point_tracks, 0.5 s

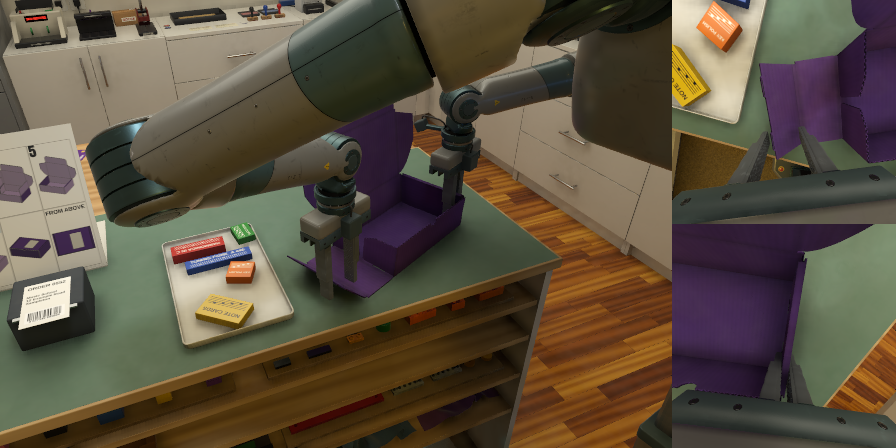R 260 -27 1186, 4 83 55, 68 -43 60, 9. L 6 109 963, 4 84 55, 68 -42 60, 54. Base. Camera 662, -3 -84 -55
0: (453.9, 163.8, 1.120)
1: (445.8, 213.7, 1.177)
2: (452.7, 208.5, 1.195)
10: (335.8, 227.7, 0.898)
11: (351.3, 272.2, 0.985)
12: (324.2, 291.8, 0.941)
base: (0.000, 0.000, 0.000)

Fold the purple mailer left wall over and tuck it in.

0: (454.0, 165.7, 1.122)
1: (446.8, 214.6, 1.182)
2: (451.6, 211.0, 1.194)
10: (347.4, 216.2, 0.909)
11: (355.5, 265.5, 0.987)
12: (341.9, 275.3, 0.964)
